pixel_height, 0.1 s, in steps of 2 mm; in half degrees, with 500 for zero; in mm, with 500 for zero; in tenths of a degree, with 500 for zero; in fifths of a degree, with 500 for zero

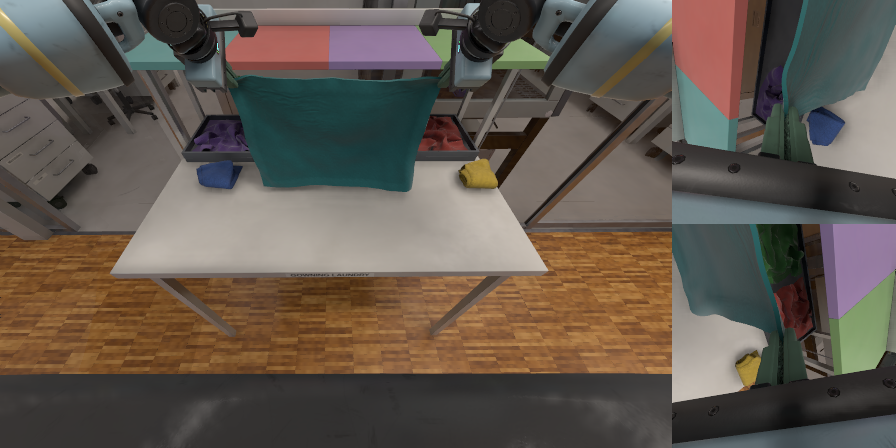R 224 201 540, 0 71 70, 0 -70 71, 2. L -216 202 540, 0 71 71, 0 71 -71, 3. Base. Head 0 52. Camera 1335, 0 78 62, 100 0 0

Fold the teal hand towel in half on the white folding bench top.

R443090559500500500498 L230090559500500499498 B500500500 E500500
